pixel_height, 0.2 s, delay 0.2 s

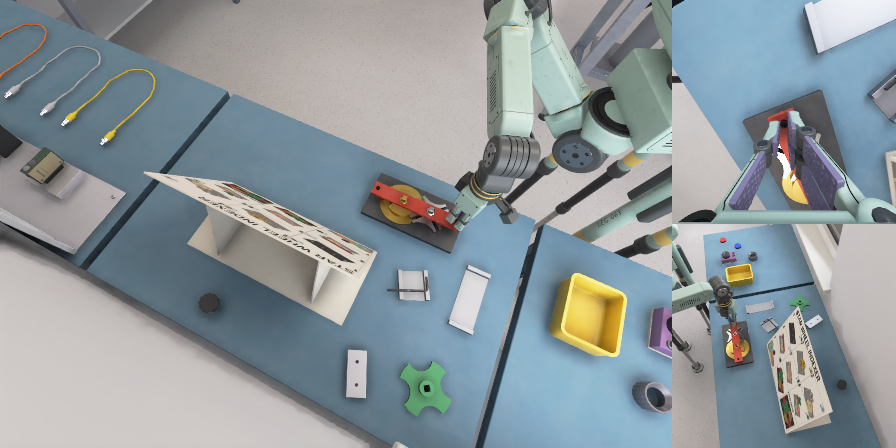R 302 715 331, 0 100 0, -76 0 -66, 9. Base. Camera 776, 2 92 40, 100 -2 0

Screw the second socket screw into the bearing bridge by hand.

R458217060500537500498 B500500500
